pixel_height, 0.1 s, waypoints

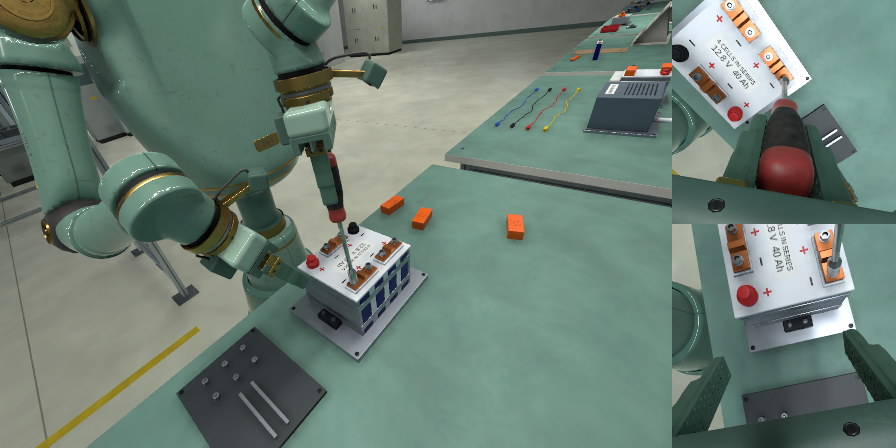R -137 304 346, 34 86 37, 73 0 -68, 94. L -39 199 377, 6 100 -6, -3 -6 -100, 29. Base. Camera 504, -9 57 82, 99 15 0

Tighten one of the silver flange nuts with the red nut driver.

R278265199500500499500 L330190302500508500490 B500500500
